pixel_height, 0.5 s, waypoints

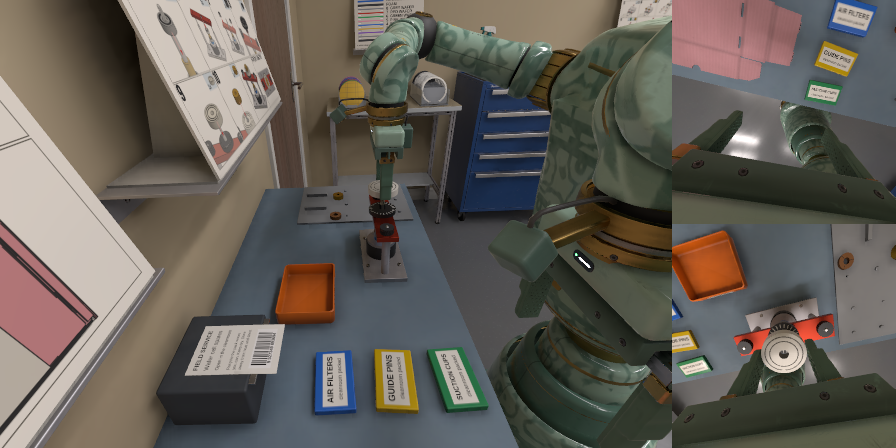R 80 267 564, -1 100 0, 1 0 100, 57. L 183 247 168, 0 100 0, -1 0 100, 110. Base. Camera 434, -2 53 85, 100 4 0

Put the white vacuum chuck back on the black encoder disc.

R383187163500500500490 L566358188500500500500 B500500500
